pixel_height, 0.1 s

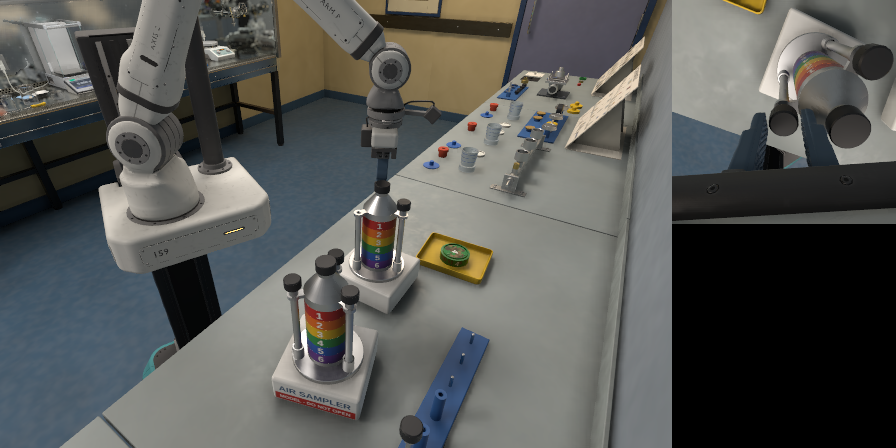R 92 370 712, 0 100 0, -11 0 -99, 30. Base. Camera 613, 0 56 83, 100 0 0

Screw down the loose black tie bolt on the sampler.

R380181238500472500500 B500500500
